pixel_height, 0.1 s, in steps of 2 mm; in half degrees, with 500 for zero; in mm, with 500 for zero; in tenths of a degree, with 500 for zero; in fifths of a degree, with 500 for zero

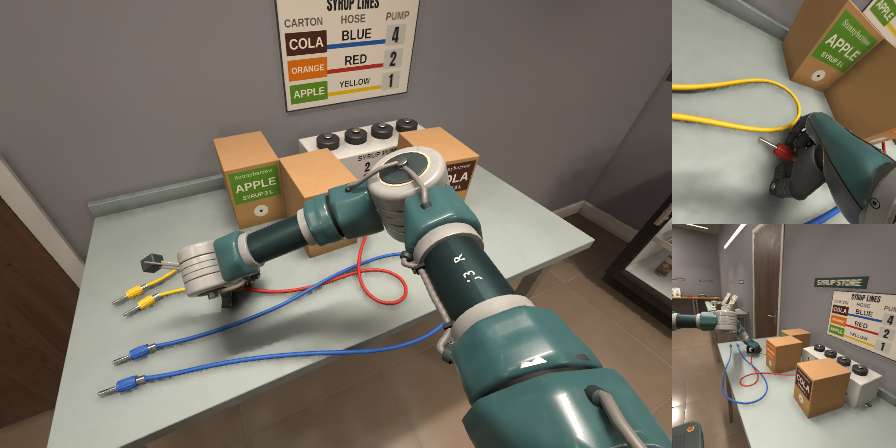R -221 553 422, -9 100 1, 8 0 100, 19, tips 16 22 106, 17 68 107, 6 44 74, -10 40 66, -21 39 59. Base. Head -24 40. Camera 1411, 0 65 76, 100 0 0

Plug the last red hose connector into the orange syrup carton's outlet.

R234291427500500500491t501509498i501492497m500500498r500500497l500501498 B500500500 E501500
